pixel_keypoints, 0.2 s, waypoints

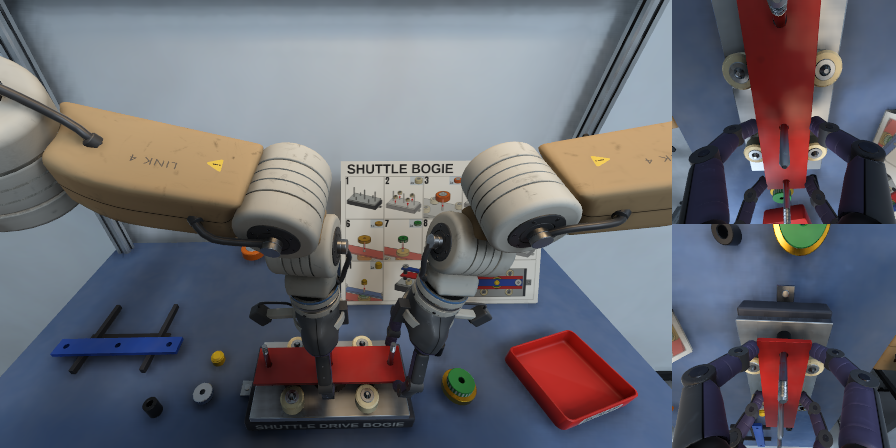R 90 208 440, -21 79 57, 2 59 -81, 50, tips 0 -34 146, 0 33 146. L -11 210 439, 9 80 59, -3 -59 81, 50, tips 0 34 146, 0 -33 146. Base. Camera 506, 0 -81 -59

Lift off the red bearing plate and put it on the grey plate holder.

R588627495555675482561727511t500530489i500458482 L482629495492677482492730511t500470489i500543482 B500500500
